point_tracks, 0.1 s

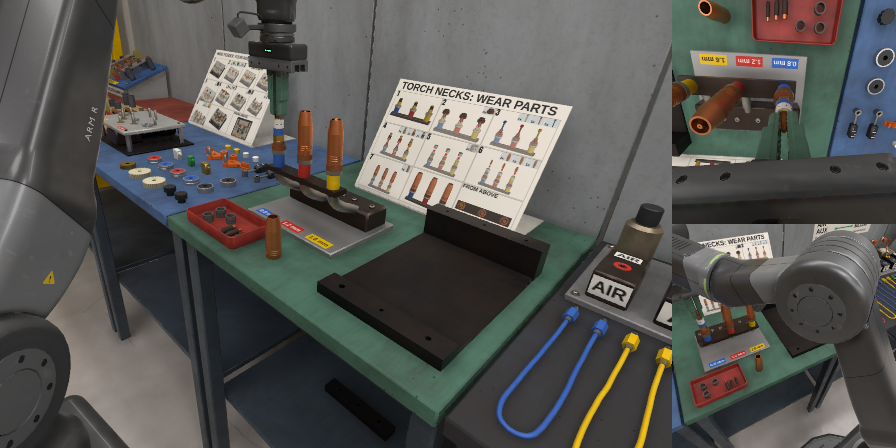R -114 -228 813, -5 89 45, -80 -30 52, 7. Base. Camera 390, 5 -89 -45
0: (276.4, 41.3, 0.760)
1: (282.4, 108.7, 0.806)
2: (272.6, 106.6, 0.820)
base: (0.000, 0.000, 0.000)

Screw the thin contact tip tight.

0: (275.8, 41.3, 0.760)
1: (278.4, 108.6, 0.805)
2: (275.5, 106.7, 0.821)
